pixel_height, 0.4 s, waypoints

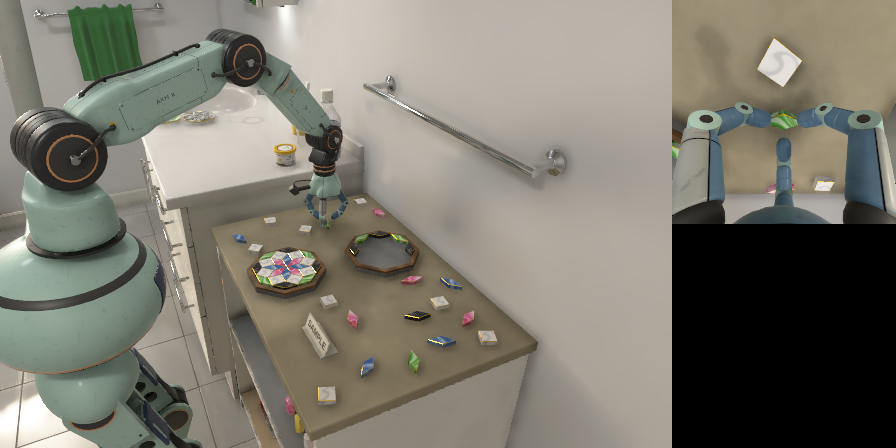R -37 713 1234, -1 100 0, 9 0 100, 33, tips 0 -24 133, 21 12 132, -22 12 133. Base. Camera 732, 0 51 86, 100 1 0

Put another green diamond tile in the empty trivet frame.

R324225002500503500500t500501500i500499500m500499500 B500500500
